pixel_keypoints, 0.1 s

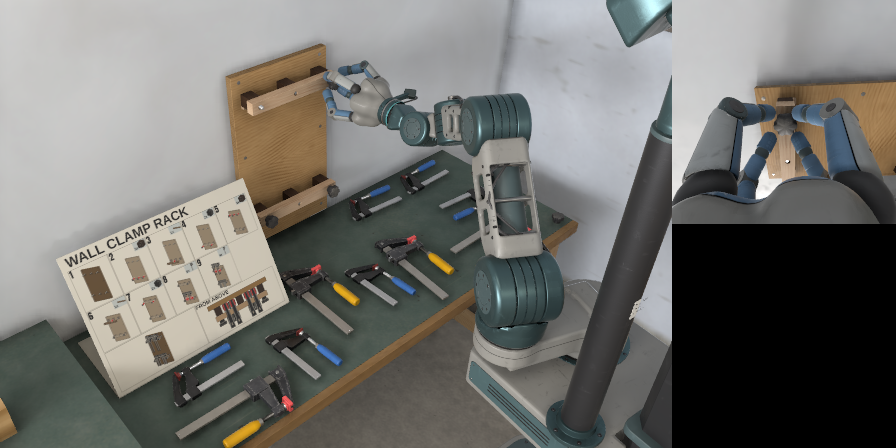R 2 -309 1548, -66 -46 59, -56 83 3, 37, tips 0 -28 157, 28 0 157, 0 28 157, -28 0 157. Base. Camera 1119, 0 -79 -61

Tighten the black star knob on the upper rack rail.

R537319500506276500494304500t500504500i495500500m500496500r504500500 B500500500
